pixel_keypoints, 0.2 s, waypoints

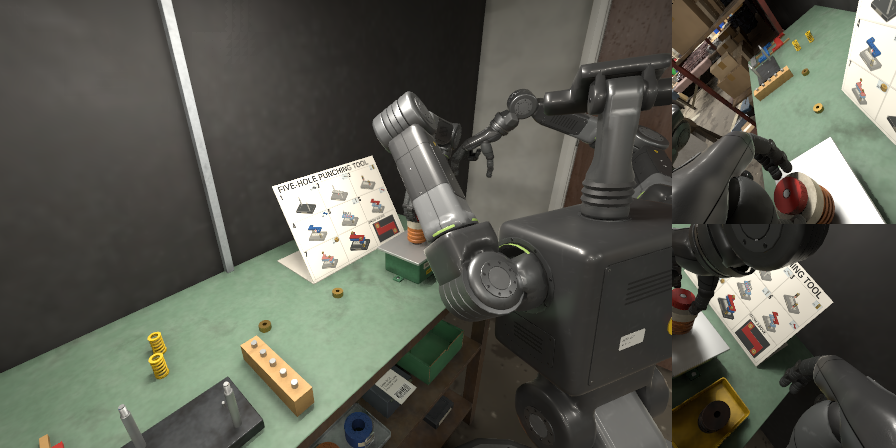R 419 -159 1021, 7 90 42, -89 -14 44, 78, tips 15 0 125, 24 93 125, 6 94 126, -10 40 66, -22 39 60. L 227 -30 921, 7 91 42, 67 -35 66, 46, tips 15 -17 124, 24 -78 125, 7 -78 125, -10 -40 66, -21 -39 59. Base. Camera 553, -7 -90 -42

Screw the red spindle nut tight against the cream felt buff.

R639362500654423498616420502t500500500i500500500m500500500r500500500l500500500 L582420501586477500574488500t499499500i500500500m500500500r499500500l500500500 B500500500
